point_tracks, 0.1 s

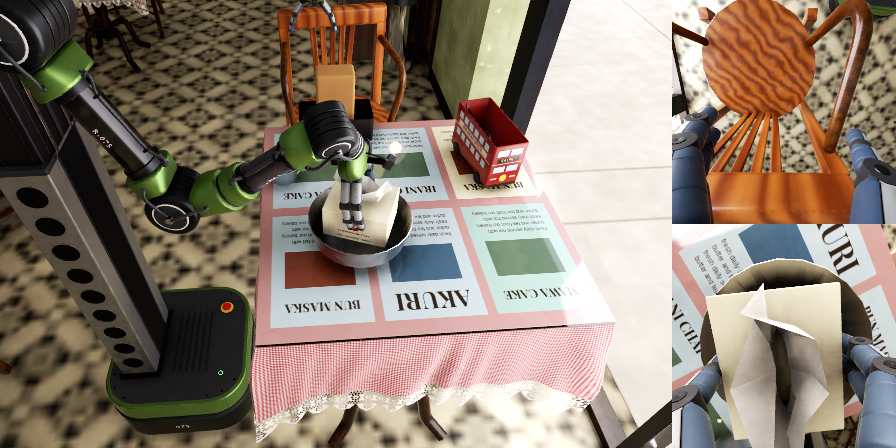R 56 -41 992, 20 72 66, -31 69 -65, 103, tips 0 -64 146, 12 56 147, -12 56 147. L -79 -670 1652, 0 69 72, -100 5 -5, 126, tips 0 75 145, 12 -74 147, -12 -74 147. Camera 813, 0 -69 -72
0: (352.1, 155.0, 0.913)
1: (370.4, 183.7, 1.033)
2: (353.6, 223.6, 0.952)
3: (0.000, -0.064, 0.146)
4: (0.012, 0.056, 0.147)
5: (-0.012, 0.056, 0.147)
10: (310.5, -10.7, 1.565)
11: (290.2, 26.7, 1.648)
12: (333.1, 25.4, 1.656)
13: (0.000, 0.075, 0.145)
14: (0.012, -0.074, 0.147)
15: (-0.012, -0.074, 0.147)

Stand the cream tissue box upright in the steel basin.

0: (351.6, 161.0, 0.923)
1: (368.9, 190.9, 1.039)
2: (354.3, 226.0, 0.968)
3: (0.000, -0.048, 0.149)
4: (0.012, 0.037, 0.148)
5: (-0.012, 0.037, 0.148)
10: (310.6, -10.7, 1.565)
11: (290.2, 26.6, 1.648)
12: (333.2, 25.4, 1.656)
